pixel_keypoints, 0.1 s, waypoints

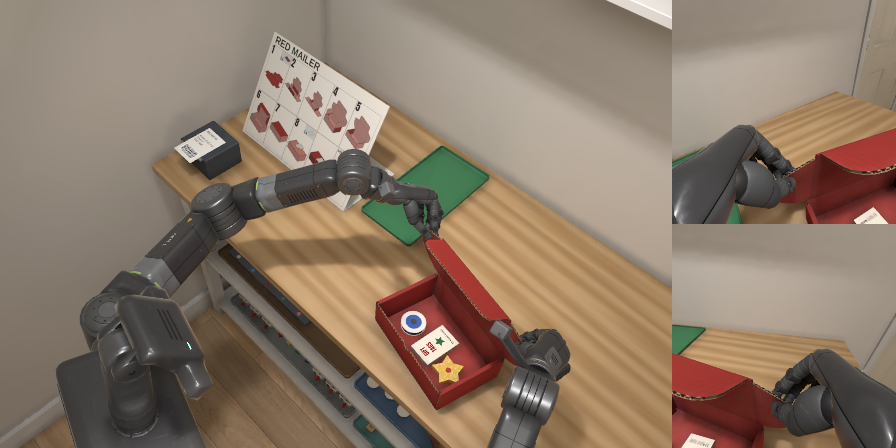R 347 223 1161, -16 12 98, 87 -46 20, 0, tips 16 39 123, 24 51 125, 5 51 124, -12 51 121, -27 50 109. L 201 18 1328, 36 84 40, -87 46 -19, 0, tips 15 -40 124, 22 -52 126, 5 -52 124, -12 -51 122, -27 -49 109. Base. Camera 2045, -1 -63 -78

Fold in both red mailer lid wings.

R712688500679682501688675500t503530485i495483492m500495497r501495498l500501500 L573442499589516499597509500t504466483i497522490m500506496r500505498l500500500 B500499500
